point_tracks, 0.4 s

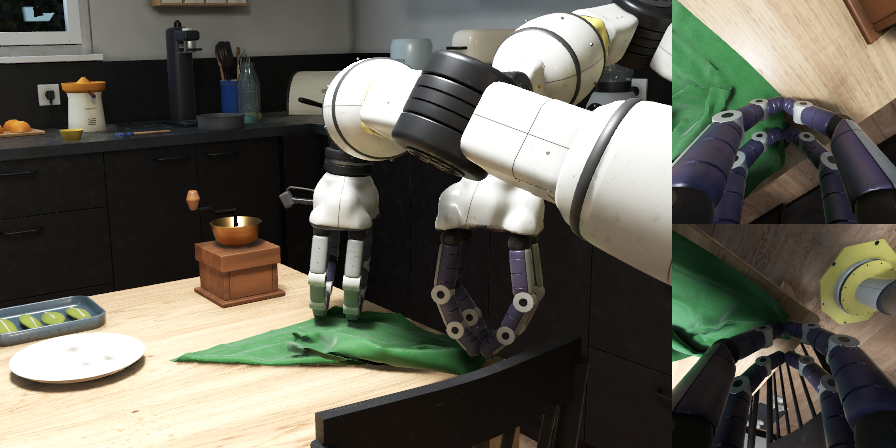R 217 162 1224, -2 99 11, 92 6 -38, 0, tips 29 -11 236, 29 13 235, -29 11 236, -29 -9 236. L 3 142 1483, -8 97 23, 16 -22 96, 0, tips 29 8 235, 29 -10 236, -29 -13 235, -29 11 235. Camera 1232, -2 -98 -21
0: (487.9, 253.0, 1.210)
1: (477.7, 334.0, 1.227)
2: (491.4, 335.5, 1.220)
3: (0.029, -0.011, 0.236)
4: (0.029, 0.013, 0.235)
5: (-0.029, 0.011, 0.236)
6: (-0.029, -0.009, 0.236)
10: (342.0, 238.0, 1.455)
11: (337.6, 302.2, 1.493)
12: (335.8, 305.7, 1.473)
13: (0.029, 0.008, 0.235)
14: (0.029, -0.010, 0.236)
15: (-0.029, -0.013, 0.235)
16: (-0.029, 0.011, 0.235)

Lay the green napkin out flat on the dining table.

0: (487.9, 247.6, 1.208)
1: (477.8, 328.8, 1.226)
2: (491.5, 330.3, 1.218)
3: (0.030, 0.002, 0.230)
4: (0.029, -0.005, 0.227)
5: (-0.029, -0.008, 0.227)
6: (-0.029, 0.010, 0.227)
10: (341.3, 234.3, 1.452)
11: (336.6, 298.9, 1.488)
12: (334.8, 302.3, 1.469)
13: (0.029, -0.017, 0.223)
14: (0.029, 0.027, 0.217)
15: (-0.029, 0.021, 0.218)
16: (-0.029, -0.023, 0.218)
